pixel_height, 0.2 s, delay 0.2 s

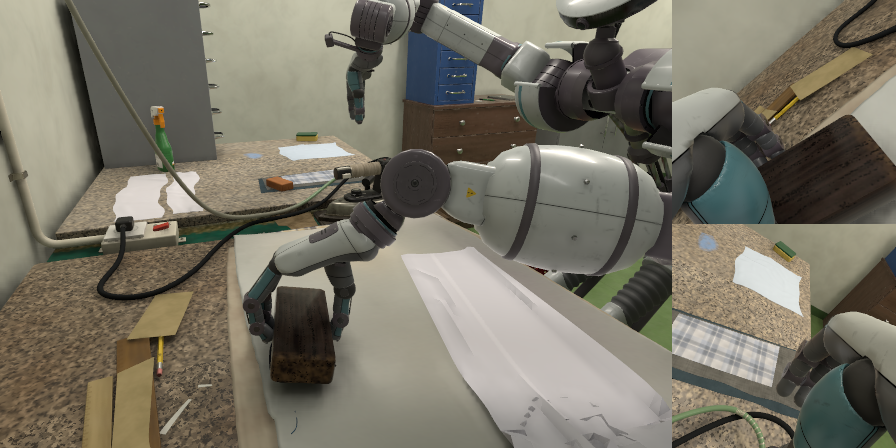R 55 170 1208, 1 100 -1, -7 1 100, 52, tips 22 21 153, 30 94 154, 6 94 154. L -56 359 514, -16 99 -6, 98 16 9, 72, tips 21 -10 153, 29 -102 154, 6 -102 154. Camera 402, -1 37 93, 100 2 0

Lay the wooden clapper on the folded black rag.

R357113232500500500501t500500500i500501501m500501500 L299326040502499496485t501473497i500516498m500510498
